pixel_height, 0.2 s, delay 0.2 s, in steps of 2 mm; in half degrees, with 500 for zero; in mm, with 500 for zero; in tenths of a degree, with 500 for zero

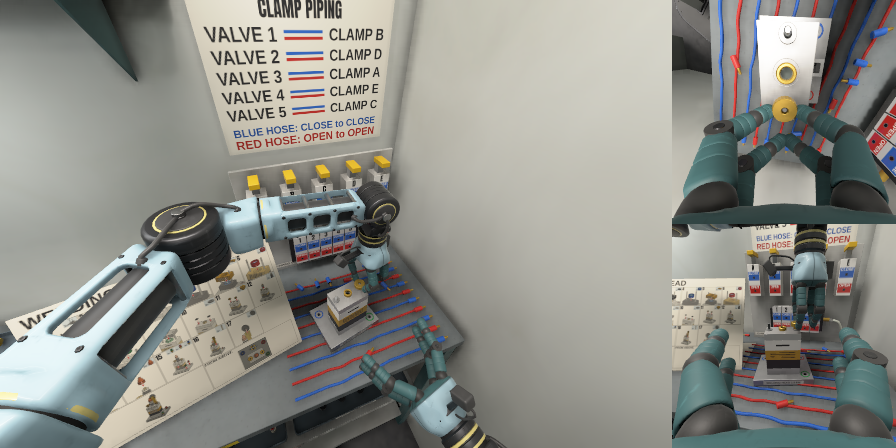R 111 457 203, -51 -7 86, 86 0 51, 112, tips 19 -66 131, 19 66 131, -19 66 131, -19 -66 131. L 74 465 365, 0 100 0, -54 0 84, 19, tips 19 18 130, 19 -17 131, -19 -3 130, -19 7 130. Base. Camera 1468, 0 62 78, 100 0 0

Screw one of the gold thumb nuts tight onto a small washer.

R394345506500500500500t500500500i500500500m500500500r500500500 L367280502500533500485t500483493i500528486m500525483r500475485 B500500500
